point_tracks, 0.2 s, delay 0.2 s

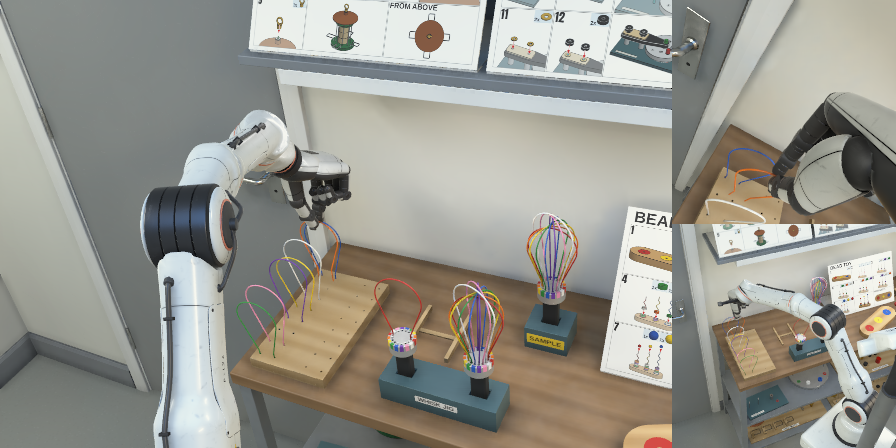R -39 -14 1613, 14 80 58, 55 -55 63, 0, tips 21 54 176, 23 75 178, 9 62 100, -14 57 89, -30 56 81. Base. Camera 1098, -14 -81 -57
0: (305.8, 165.3, 1.543)
1: (312.5, 218.8, 1.607)
2: (318.1, 213.3, 1.619)
3: (0.021, 0.054, 0.176)
4: (0.023, 0.075, 0.178)
5: (0.009, 0.062, 0.100)
6: (-0.014, 0.057, 0.089)
7: (-0.030, 0.056, 0.081)
base: (0.000, 0.000, 0.000)

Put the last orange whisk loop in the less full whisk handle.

0: (338.7, 153.3, 1.471)
1: (344.8, 210.0, 1.534)
2: (350.2, 204.2, 1.547)
3: (0.021, 0.057, 0.176)
4: (0.023, 0.072, 0.177)
6: (-0.014, 0.058, 0.089)
7: (-0.029, 0.056, 0.081)
